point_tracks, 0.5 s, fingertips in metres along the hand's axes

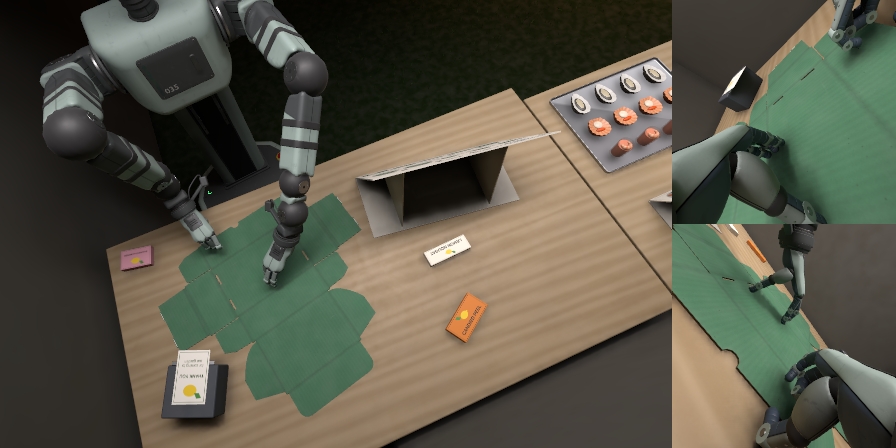R -333 48 1019, 19 51 84, 57 64 -51, 23, tips 13 14 91, 14 64 92, 5 37 62, -8 34 55. L -152 109 975, 6 37 93, 55 -79 28, 81, tips 12 11 103, 18 -88 105, 4 -89 105, -11 -90 102. Base. Camera 1732, -6 -36 -93
0: (194.0, 218.0, 0.918)
1: (213.0, 235.1, 1.030)
2: (219.2, 245.4, 1.007)
3 thumb: (0.013, 0.014, 0.091)
4 index: (0.014, 0.064, 0.092)
5 middle: (0.005, 0.037, 0.062)
6 ring: (-0.008, 0.034, 0.055)
10: (267.9, 250.0, 0.864)
11: (289.1, 248.3, 0.990)
12: (267.0, 279.1, 0.961)
13 thumb: (0.012, 0.011, 0.103)
14 index: (0.018, -0.088, 0.105)
15 middle: (0.004, -0.089, 0.105)
16 ring: (-0.011, -0.090, 0.102)
base: (0.000, 0.000, 0.000)

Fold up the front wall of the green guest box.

0: (194.1, 218.4, 0.918)
1: (213.1, 235.4, 1.030)
2: (219.3, 245.7, 1.008)
3 thumb: (0.013, 0.015, 0.091)
5 middle: (0.005, 0.037, 0.063)
10: (268.6, 251.4, 0.872)
11: (289.8, 248.9, 0.997)
12: (267.9, 279.6, 0.970)
13 thumb: (0.013, 0.010, 0.103)
14 index: (0.018, -0.090, 0.105)
15 middle: (0.003, -0.091, 0.106)
